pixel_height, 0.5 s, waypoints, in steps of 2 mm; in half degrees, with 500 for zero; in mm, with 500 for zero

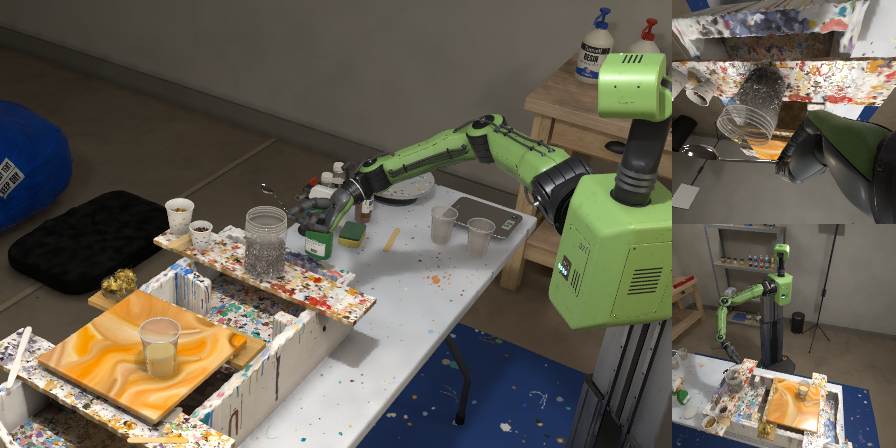R -13 1084 1826, -90 -17 -40, -7 96 -26, 0, tips 15 41 124, 17 51 125, 6 45 63, -10 43 55. Camera 1473, 4 52 86, 100 -8 0

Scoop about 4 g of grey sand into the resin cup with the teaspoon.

R273207208472532509501t506532483i507468480m500500500r500500500
